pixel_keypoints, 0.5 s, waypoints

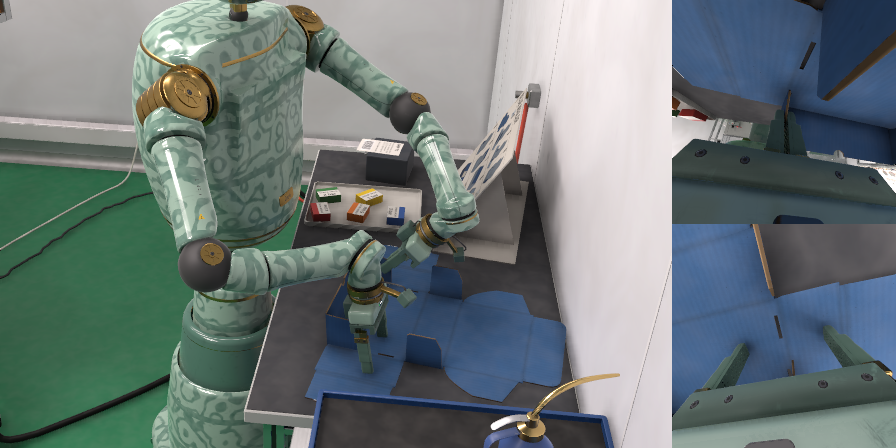R 75 240 1654, 14 88 46, -28 48 -83, 105. L 109 90 1839, -66 54 52, -27 48 -84, 3. Base. Camera 1912, 3 -86 -51

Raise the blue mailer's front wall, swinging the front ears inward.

R509612511542659503527719500 L588516500547571494551554506 B500500500
